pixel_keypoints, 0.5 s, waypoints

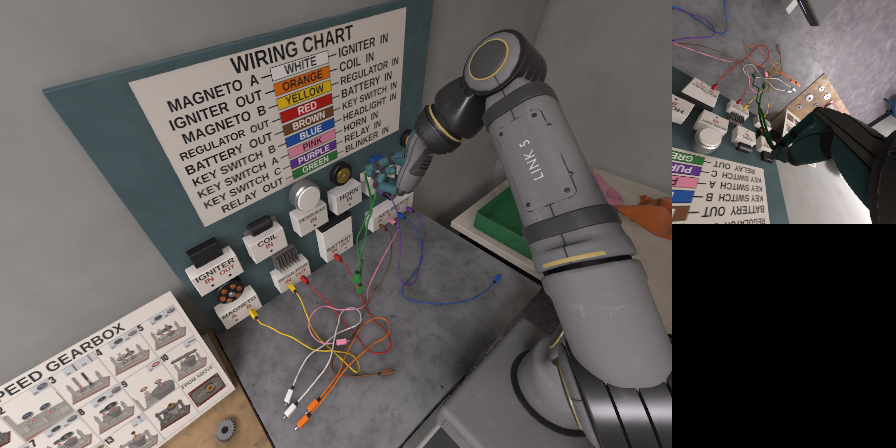R 57 -84 485, -67 -14 73, -4 99 15, 0, tips 13 35 105, 14 42 105, 5 38 53. Base. Camera 800, -8 -72 -69

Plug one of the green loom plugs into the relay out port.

R603423500t504532483i506471482m500500500 B500499500
